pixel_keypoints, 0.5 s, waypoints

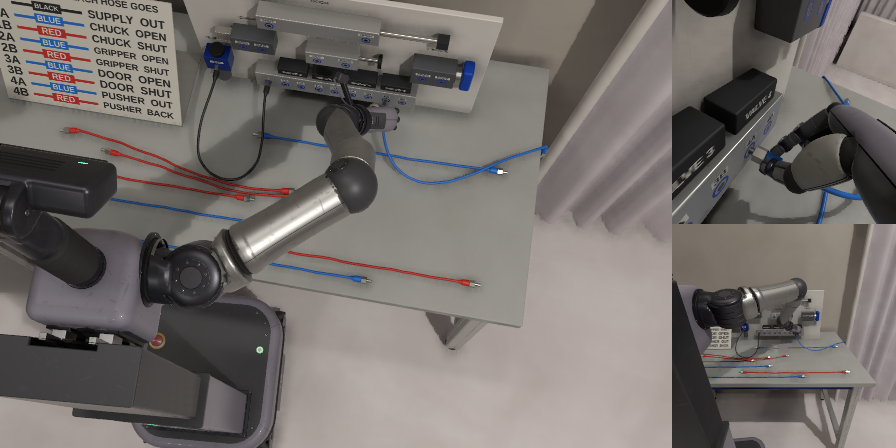R 108 -251 1569, 9 -28 95, 99 12 -5, 0, tips 15 30 104, 13 48 105, 6 38 53, -8 36 46. Base. Camera 2281, -2 -30 -95

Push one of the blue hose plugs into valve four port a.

R546335502544324501550325502t505531483i507468481m500500500r500500500 B500500500
